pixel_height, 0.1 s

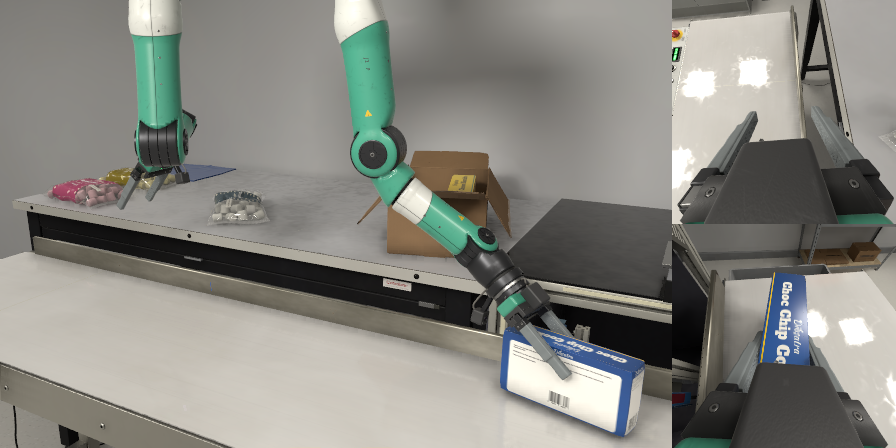R 373 497 939, 55 63 -55, -70 0 -71, 54. L -480 358 1509, -55 78 31, 48 0 88, 80. Base. Camera 581, 0 27 96, 100 1 0

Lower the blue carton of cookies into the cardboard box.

R572348110500500500499 L135199223 B500500500
